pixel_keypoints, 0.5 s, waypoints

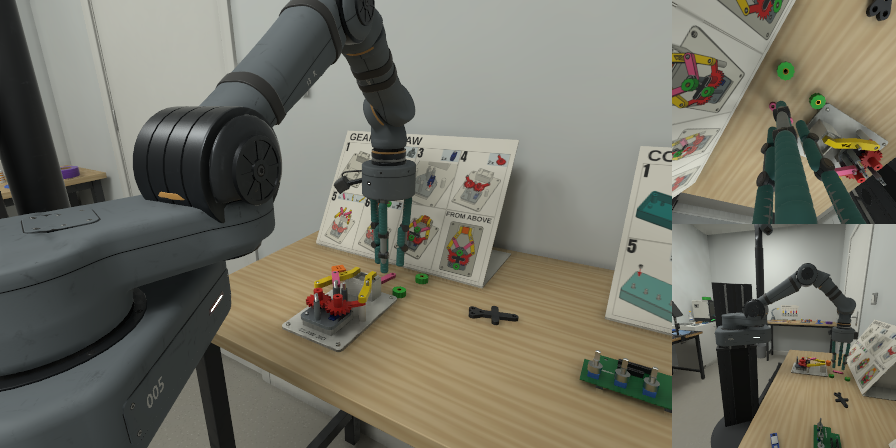R 104 73 829, 3 94 33, 63 24 -74, 36. Base. Camera 399, -4 -94 -34

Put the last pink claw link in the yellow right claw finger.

R550490512540566514561580510 B500500500
